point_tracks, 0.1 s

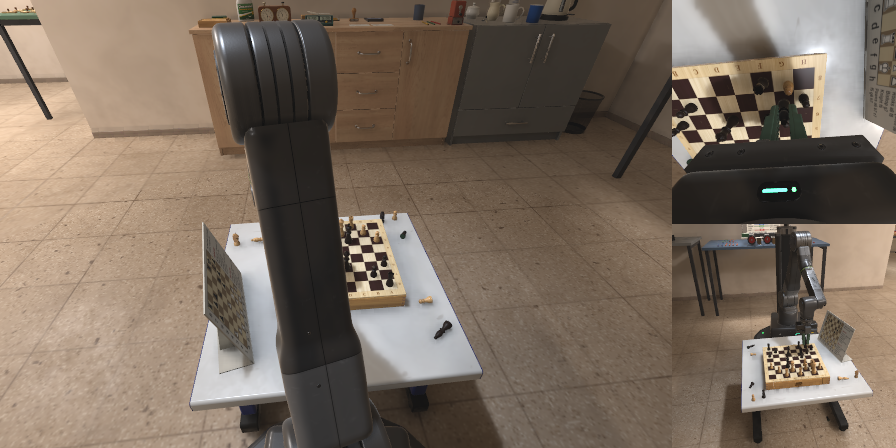R -71 102 809, 0 79 61, -100 6 -7, 13. Base. Camera 1075, 0 -79 -61
0: (303.1, 226.0, 0.735)
1: (312.8, 263.9, 0.810)
2: (299.4, 264.8, 0.808)
base: (0.000, 0.000, 0.000)

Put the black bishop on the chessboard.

0: (302.7, 228.2, 0.740)
1: (311.5, 265.7, 0.814)
2: (300.1, 266.5, 0.812)
